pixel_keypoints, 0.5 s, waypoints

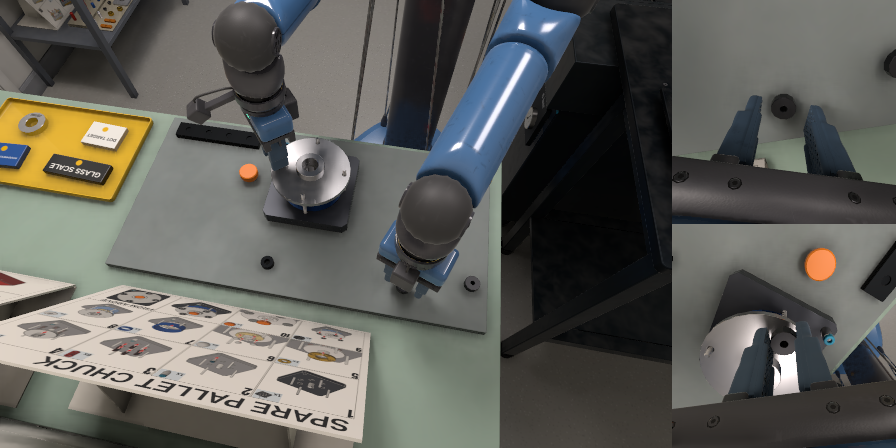R -101 -115 678, 1 46 89, -47 -78 41, 24. L 110 87 641, 1 46 89, 85 46 -25, 41. Base. Camera 659, -1 -46 -89

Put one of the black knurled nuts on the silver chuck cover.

R427322511443408513435388505 L582535500 B500500500
